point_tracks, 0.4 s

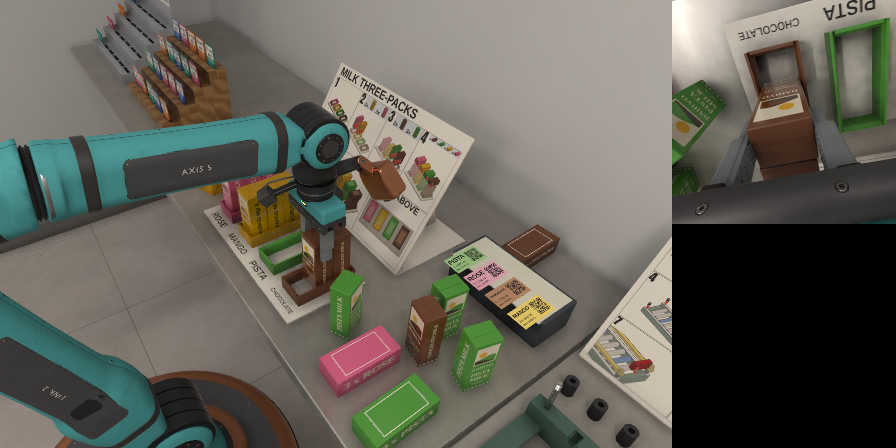R -34 39 869, -1 77 64, -56 -53 63, 48. Base. Camera 694, 0 -77 -64
0: (315.0, 190.7, 0.792)
1: (326.6, 255.2, 0.847)
2: (306.5, 234.3, 0.890)
base: (0.000, 0.000, 0.000)

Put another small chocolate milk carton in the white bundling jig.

0: (314.6, 190.3, 0.792)
1: (329.1, 257.3, 0.842)
2: (304.5, 231.9, 0.895)
